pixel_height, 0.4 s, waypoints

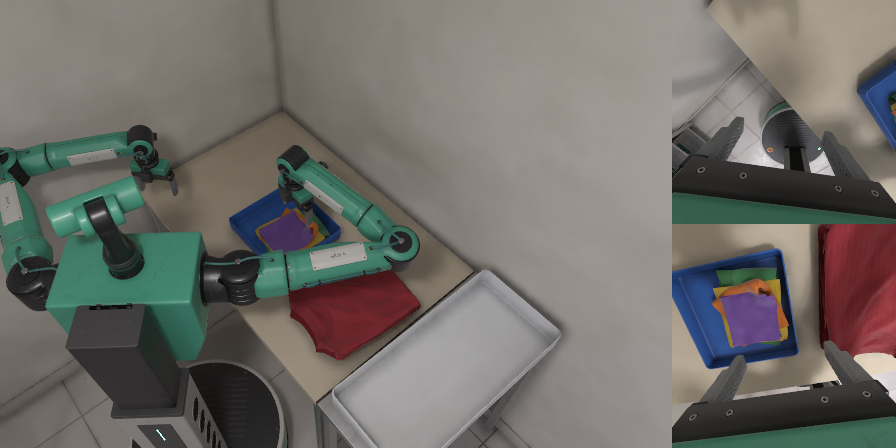R -119 1292 1058, 0 100 0, 64 0 -77, 100. L -567 1322 1172, 0 100 0, 98 0 -18, 100. Base. Camera 1543, 0 79 61, 100 0 0

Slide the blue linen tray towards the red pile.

done
